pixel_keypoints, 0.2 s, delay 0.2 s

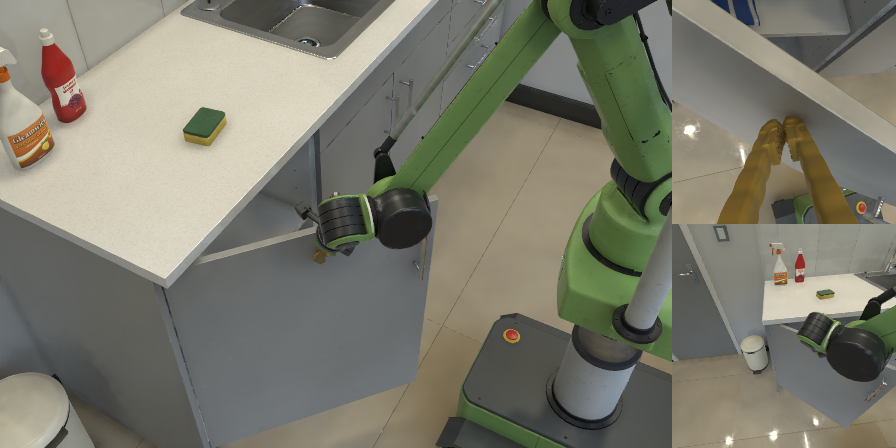R -30 63 1465, -16 26 95, 46 -84 30, 0. Camera 1925, -1 -70 -72

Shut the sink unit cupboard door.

R486487544467513536472499538
